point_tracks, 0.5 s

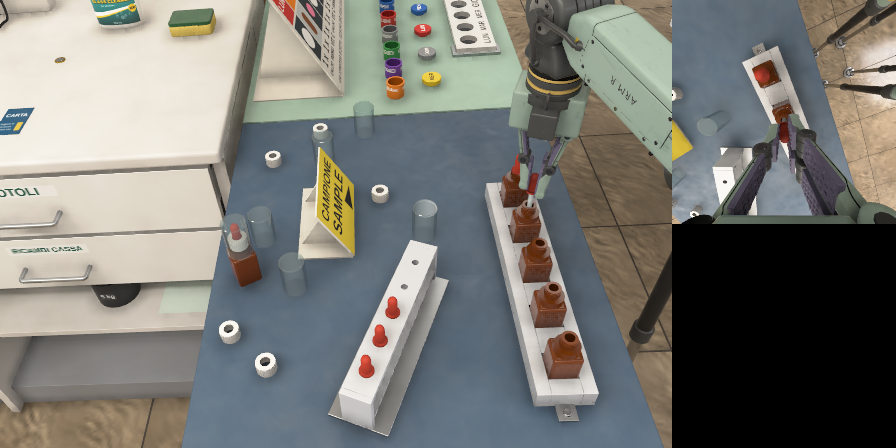R 270 -63 844, 8 70 71, 92 23 -33, 10. Base. Camera 715, -8 -70 -71
0: (548.2, 103.0, 0.759)
1: (522.5, 174.5, 0.849)
2: (544.6, 179.0, 0.839)
base: (0.000, 0.000, 0.000)

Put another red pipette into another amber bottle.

0: (545.7, 118.7, 0.775)
1: (521.4, 187.2, 0.865)
2: (541.3, 191.5, 0.856)
